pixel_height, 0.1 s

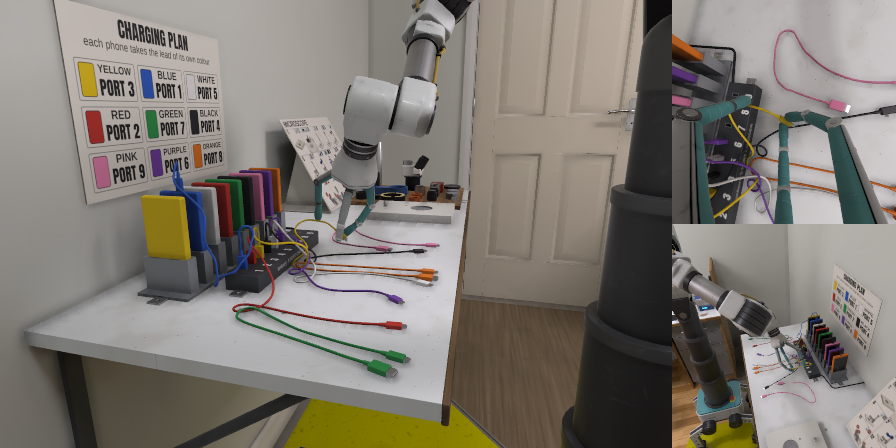R 6 240 861, -16 86 49, 72 44 -53, 40, tips 0 -63 199, 8 3 200, -7 3 200. Base. Camera 286, 0 25 97, 100 2 0

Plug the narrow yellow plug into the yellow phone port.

R350232047506484483498i487499495m514498495 B500500500
